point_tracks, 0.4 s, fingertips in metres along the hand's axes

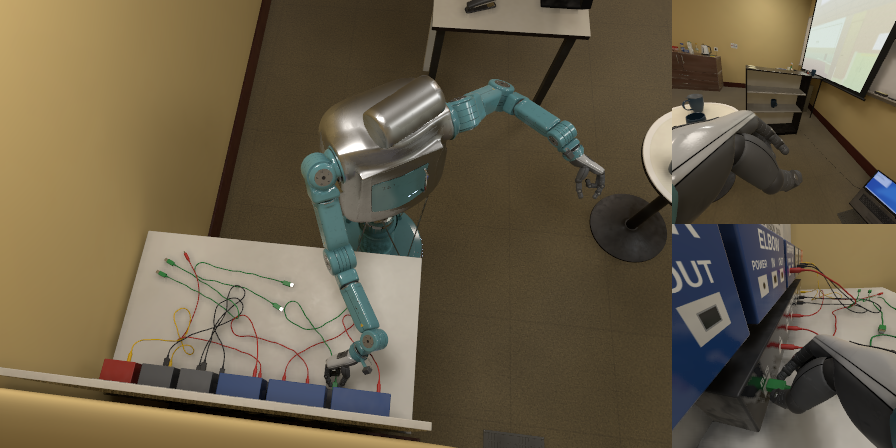R -2 523 1665, -8 91 42, -96 -17 20, 6, tips 13 33 124, 16 63 126, 7 45 62. L 828 -96 1676, 0 95 31, -100 -1 5, 17, tips 15 -25 124, 15 -69 125, 6 -43 74. Base. Camera 1781, -4 -38 -92
0: (337.4, 353.9, 1.616)
1: (338.3, 384.2, 1.663)
2: (330.7, 382.3, 1.668)
3 thumb: (0.013, 0.033, 0.124)
4 index: (0.016, 0.063, 0.126)
5 middle: (0.007, 0.045, 0.062)
10: (592.6, 157.6, 1.639)
11: (581.4, 193.8, 1.677)
12: (592.8, 193.9, 1.675)
13 thumb: (0.015, -0.025, 0.124)
14 index: (0.015, -0.069, 0.125)
15 middle: (0.006, -0.043, 0.074)
base: (0.000, 0.000, 0.000)

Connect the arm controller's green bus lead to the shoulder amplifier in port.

0: (337.4, 353.8, 1.615)
1: (340.1, 384.6, 1.661)
2: (328.9, 381.9, 1.669)
3 thumb: (0.015, 0.024, 0.124)
4 index: (0.015, 0.070, 0.125)
5 middle: (0.007, 0.044, 0.068)
10: (592.6, 157.6, 1.639)
11: (581.3, 193.8, 1.677)
12: (592.8, 193.9, 1.675)
13 thumb: (0.014, -0.025, 0.125)
15 middle: (0.006, -0.043, 0.073)
